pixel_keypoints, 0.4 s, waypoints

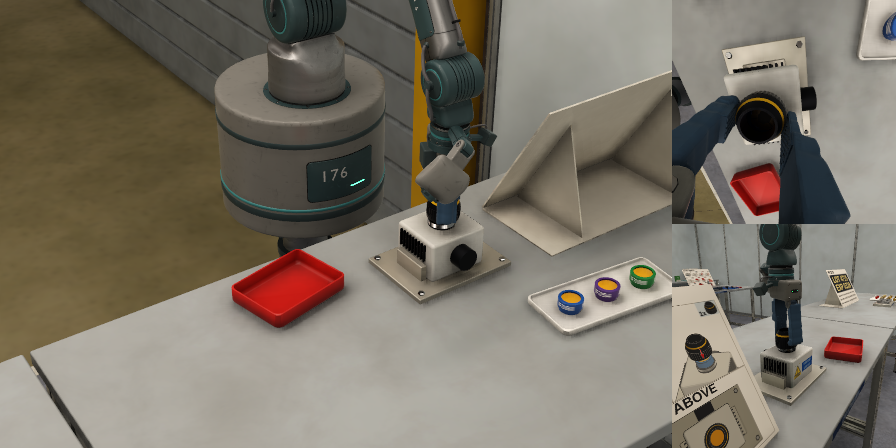R 183 -15 1802, 1 84 54, 15 53 -83, 54. Base. Camera 1082, -1 -84 -54

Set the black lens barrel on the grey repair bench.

R616389501603470498623498505 B500500500
